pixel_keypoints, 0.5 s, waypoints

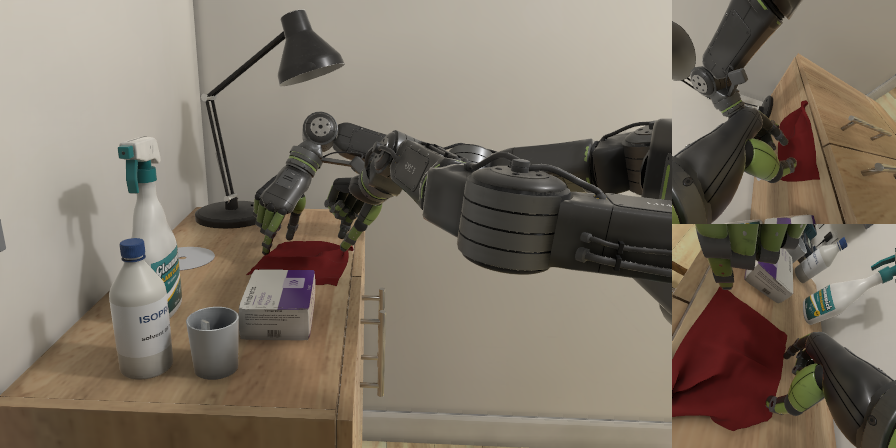R -109 32 1078, -22 88 43, -46 29 -84, 44, tips 15 6 124, 15 87 125, 6 44 74, -10 40 66, -22 39 59. L 15 23 973, -42 82 39, 10 47 -87, 12, tips 15 -28 124, 15 -66 125, 6 -43 74, -10 -41 66, -21 -39 60. Camera 405, 0 -95 -32

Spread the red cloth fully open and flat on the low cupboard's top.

R454449506451526505433542505t499499500i500500500m500500499r500500500l500500500 L539431500509524502507514498t500500500i500500500m500500500r500500499l501500500
